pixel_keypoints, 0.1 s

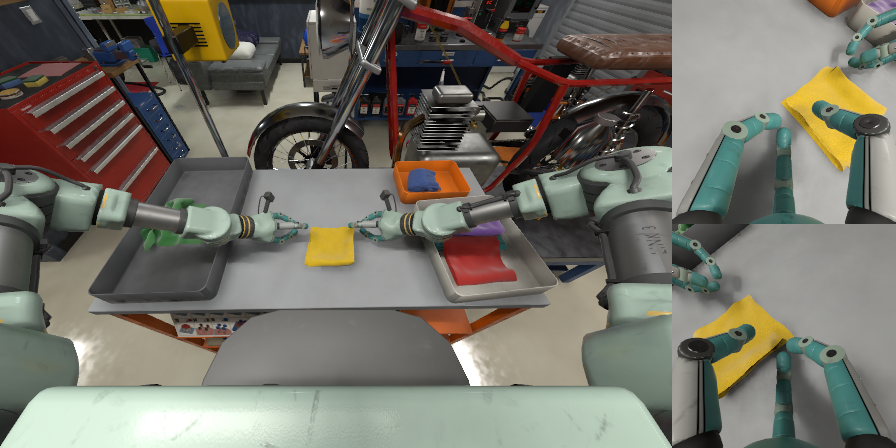R 83 8 704, -68 4 73, 73 8 67, 30, tips 0 -45 147, 10 6 147, -11 6 147. L -130 11 701, 66 2 75, 75 -10 -65, 30, tips 0 44 147, 11 -6 146, -10 -6 147. Base. Head 0 52. Camera 1488, 0 -61 -79

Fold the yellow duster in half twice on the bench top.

R558496497519501490531501502t500512500i513507500m487507500 L423500500466503486451504511t500492500i521488500m479488499 E500500
